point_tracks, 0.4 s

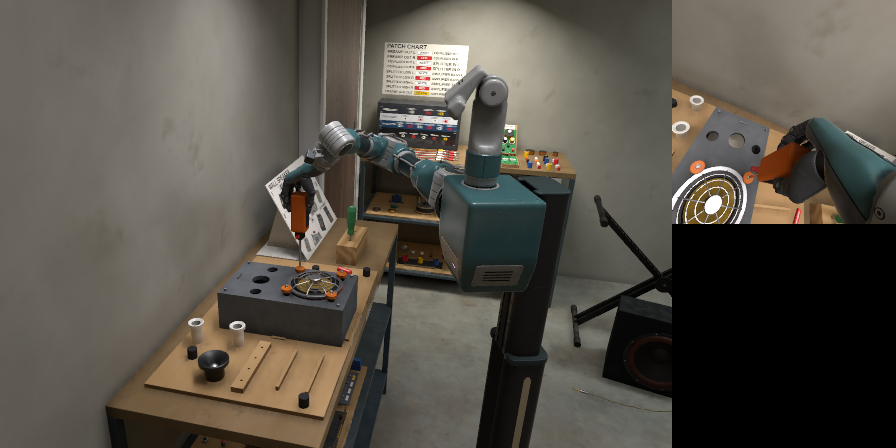R -101 -43 1470, -2 94 35, -88 -18 43, 36, tips 8 20 124, 22 69 125, 5 74 126, -14 74 122, -28 69 109. Base. Camera 836, 2 -93 -37
0: (297.1, 163.6, 1.428)
1: (306.3, 208.9, 1.457)
2: (288.5, 205.4, 1.482)
3: (0.008, 0.020, 0.124)
4: (0.022, 0.069, 0.125)
5: (0.005, 0.074, 0.126)
6: (-0.014, 0.074, 0.122)
7: (-0.028, 0.069, 0.109)
base: (0.000, 0.000, 0.000)

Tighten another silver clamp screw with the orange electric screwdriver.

0: (297.4, 162.8, 1.425)
1: (305.6, 207.0, 1.463)
2: (290.7, 205.8, 1.472)
3: (0.031, 0.056, 0.111)
4: (0.020, 0.054, 0.120)
5: (0.003, 0.062, 0.122)
6: (-0.013, 0.068, 0.121)
7: (-0.027, 0.069, 0.109)
